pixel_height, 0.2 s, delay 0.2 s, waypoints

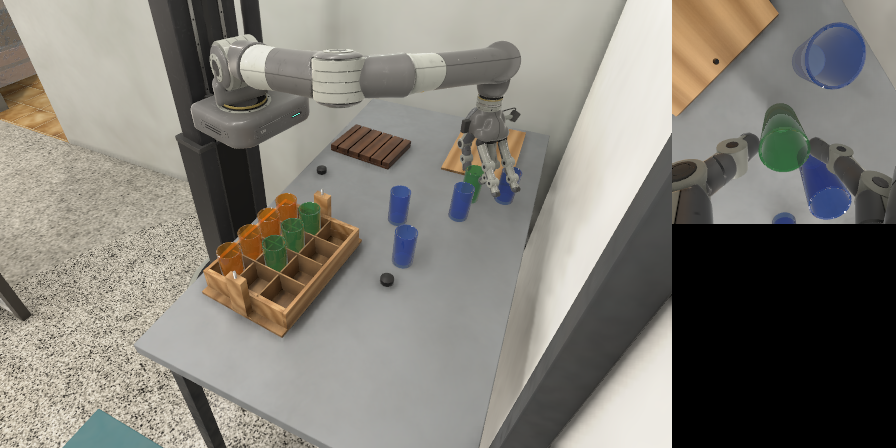R 375 645 958, 2 100 -7, 34 -7 -94, 49, tips 0 -38 176, 30 122 159, 0 35 178, -30 125 157. Base. Camera 741, 0 66 75, 100 0 0

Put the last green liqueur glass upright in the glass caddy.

R475170093500500500480t500525492i500494505m500463485r500492507 B501500500
